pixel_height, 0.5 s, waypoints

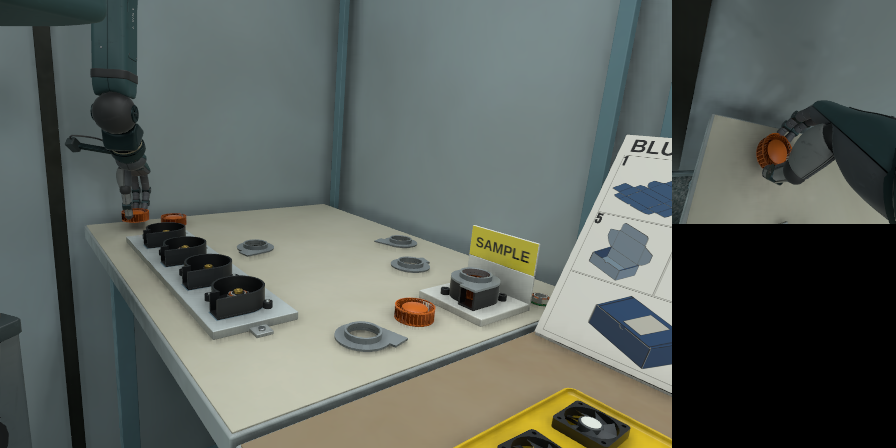R -425 245 1018, 0 100 0, -4 0 100, 49, tips 15 14 124, 24 78 125, 7 78 125. Base. Camera 286, 1 24 97, 100 -5 0

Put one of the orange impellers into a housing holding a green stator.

R147197081500516500485t501511499i500494500m500495499 B500500500
